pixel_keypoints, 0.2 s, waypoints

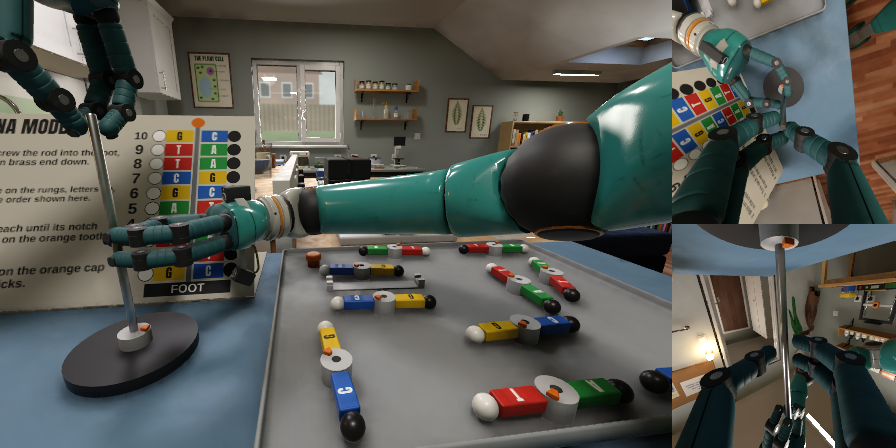R -209 18 293, -75 16 -64, 66 20 -72, 16, tips 0 -17 145, 12 17 147, -12 16 147. L -220 -92 258, 0 97 26, -24 25 -94, 0, tips 0 7 144, 12 -12 147, -12 -2 144. Base. Head -24 15. Camera 219, 0 -97 -26

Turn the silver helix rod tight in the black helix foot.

R405496500288519505294533494t500500500i500500500m500501500 L212115490234339478258343503t500506501i500495500m500493501 B500500500
